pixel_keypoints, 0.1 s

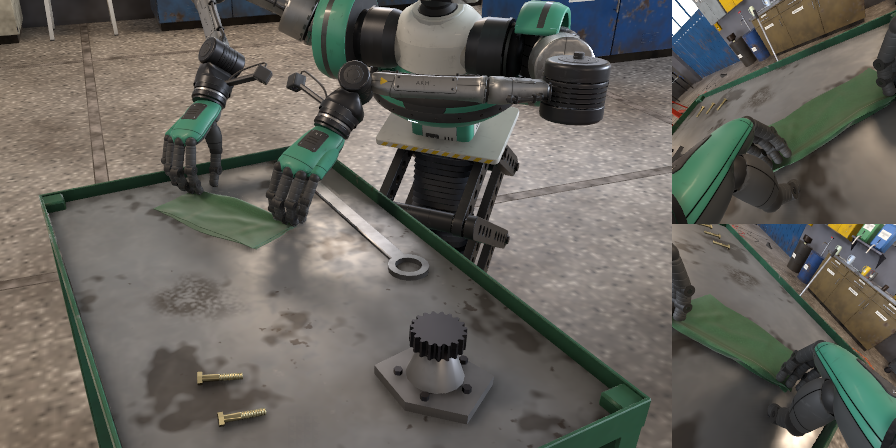R -223 -70 1173, 8 94 32, -52 32 -80, 30, tips 15 24 124, 21 69 125, 4 69 125, -13 69 121, -28 71 109. L -73 -23 1087, -17 87 46, 57 -30 77, 30, tips 15 -25 124, 21 -69 125, 4 -69 125, -13 -70 122, -28 -71 109. Camera 1357, -1 -88 -48

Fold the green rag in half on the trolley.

R357324496378423498357435494t500497500i500503500m500504500r500504500l501504500 L464362495463462497442476494t500504500i500497500m500497500r500496500l500496500
